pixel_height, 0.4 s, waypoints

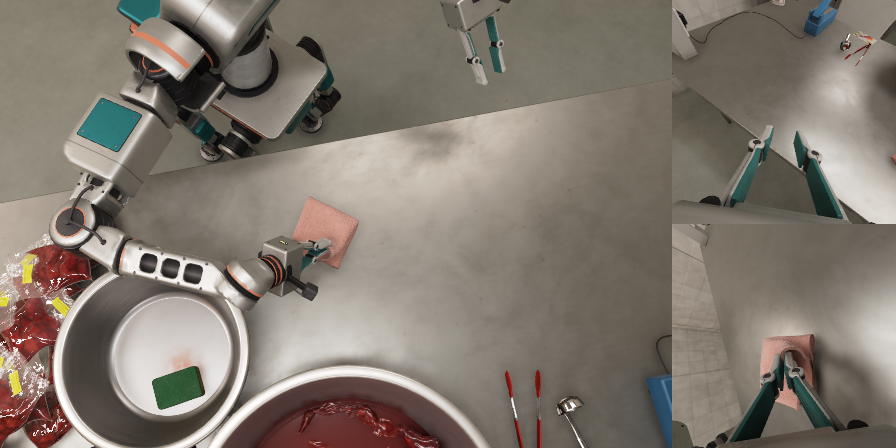R -25 1163 252, 53 73 42, -13 57 -81, 3. L 325 1026 601, 40 74 -54, -80 0 -60, 36. Camera 1219, 0 97 25, 100 0 0

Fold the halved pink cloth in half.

R322249050499500501498 L489069193500501500500
